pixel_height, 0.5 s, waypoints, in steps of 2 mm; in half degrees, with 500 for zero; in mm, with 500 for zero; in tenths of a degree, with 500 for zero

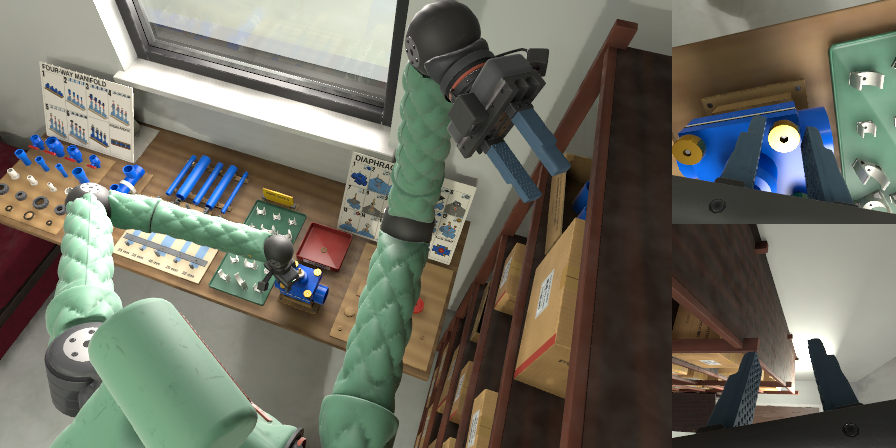R 215 391 314, 41 13 -90, 19 -98 -5, 40. L -153 1368 664, 0 100 -1, -70 0 71, 31. Base. Camera 1482, 1 84 55, 100 -1 0

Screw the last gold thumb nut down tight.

R540176545 L283283058501370500500 B500500500
